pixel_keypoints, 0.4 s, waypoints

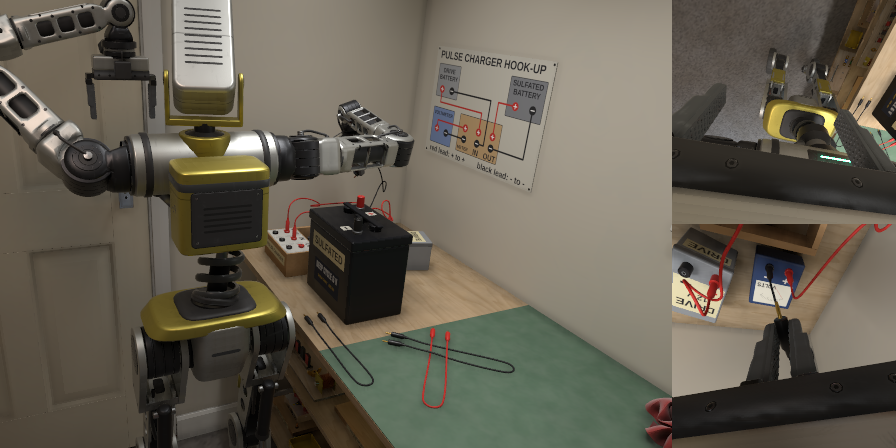R 74 -172 1783, 15 79 60, -79 -27 56, 11. L -468 -245 1217, -7 93 35, 89 -10 45, 110. Base. Camera 754, 7 -93 -35

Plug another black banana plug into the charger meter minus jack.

R463386471480430479475428476 B500500500
